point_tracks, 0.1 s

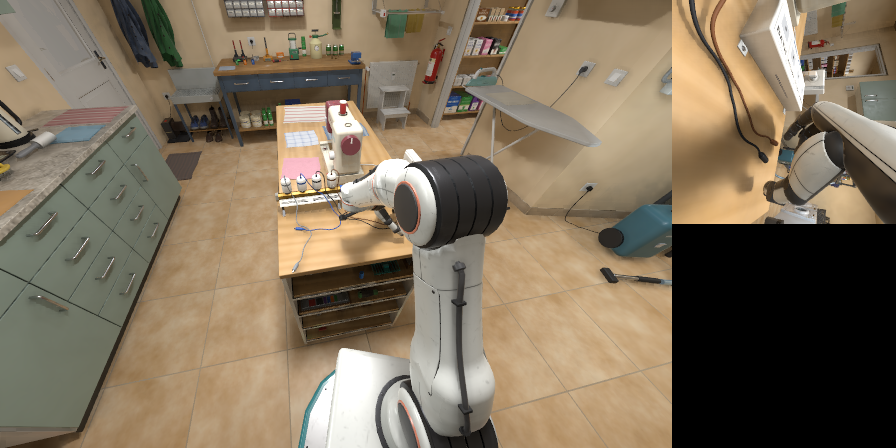R 255 -11 876, 68 62 40, 27 -71 65, 59, tips 22 13 177, 21 124 178, 9 62 106, -14 57 93, -30 55 85. Camera 686, 0 -68 -74
0: (382.0, 200.0, 0.829)
1: (399.4, 227.5, 0.851)
2: (401.0, 213.4, 0.902)
3: (0.022, 0.013, 0.177)
4: (0.021, 0.124, 0.178)
5: (0.009, 0.062, 0.106)
6: (-0.014, 0.057, 0.093)
7: (-0.030, 0.055, 0.085)

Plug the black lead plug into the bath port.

0: (381.9, 200.0, 0.829)
1: (399.5, 226.3, 0.855)
2: (400.8, 214.5, 0.898)
3: (0.022, 0.022, 0.173)
4: (0.021, 0.113, 0.175)
